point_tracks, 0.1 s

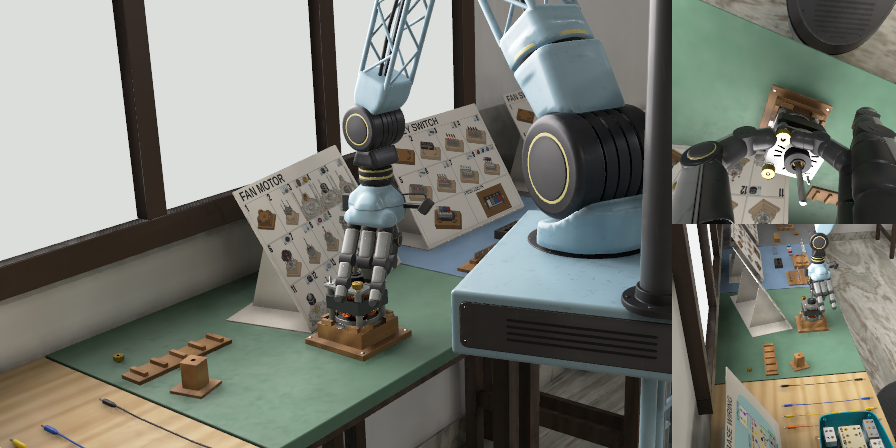R 80 95 1786, 5 96 29, -41 28 -87, 14, tips 0 -21 157, 30 102 174, 0 17 160, -30 108 170. Base. Camera 1524, -6 -96 -29
0: (376.5, 211.9, 1.752)
1: (382.7, 272.7, 1.801)
2: (375.7, 278.9, 1.772)
3: (0.000, -0.021, 0.157)
4: (0.030, 0.102, 0.174)
5: (0.000, 0.017, 0.160)
6: (-0.030, 0.108, 0.170)
base: (0.000, 0.000, 0.000)

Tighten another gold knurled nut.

0: (376.9, 211.8, 1.751)
1: (383.2, 272.4, 1.801)
2: (375.9, 279.0, 1.770)
3: (0.000, -0.022, 0.157)
4: (0.030, 0.104, 0.173)
5: (0.000, 0.018, 0.160)
